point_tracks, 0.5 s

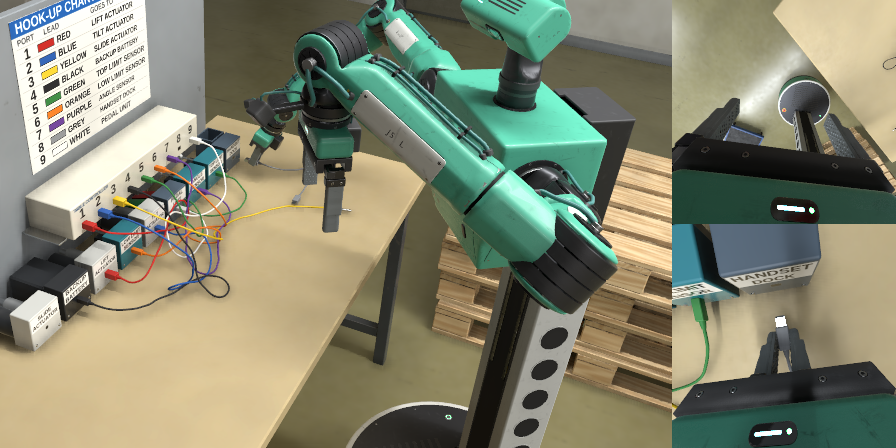R -236 -188 2258, -43 66 62, 35 -51 79, 15. L -22 -35 1061, -8 83 56, -25 -56 79, 110. Base. Camera 1968, 8 -83 -56
0: (269.2, 128.1, 2.183)
1: (251.2, 161.1, 2.244)
2: (256.5, 155.8, 2.271)
10: (325.0, 118.5, 0.994)
11: (308.2, 173.5, 1.112)
12: (330.6, 224.1, 1.009)
base: (0.000, 0.000, 0.000)

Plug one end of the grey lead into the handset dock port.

0: (263.0, 127.4, 2.189)
1: (246.5, 159.2, 2.256)
2: (249.6, 156.2, 2.272)
10: (325.1, 118.5, 0.994)
11: (308.2, 173.4, 1.112)
12: (330.6, 224.1, 1.009)
